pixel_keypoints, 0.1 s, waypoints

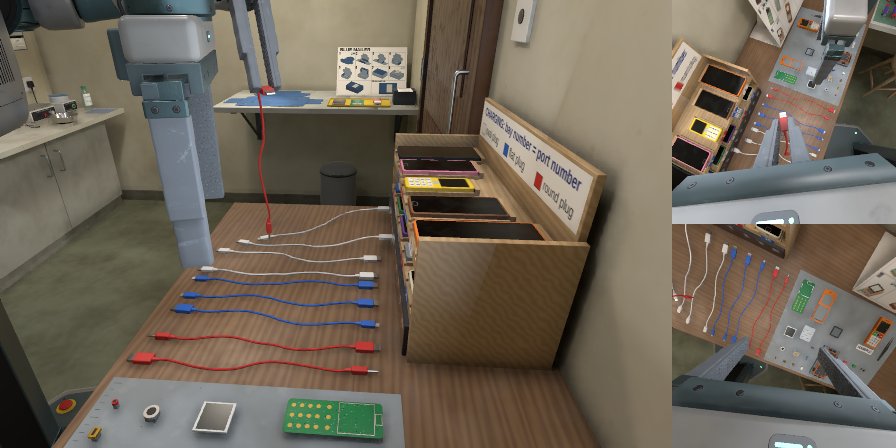R -123 -9 382, 0 89 45, 18 44 -88, 128. L -94 -187 531, 18 98 6, -90 19 -38, 15. Camera 416, 0 -89 -45

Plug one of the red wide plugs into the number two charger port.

R347284501376441500359543500 L411149500421287506436286494
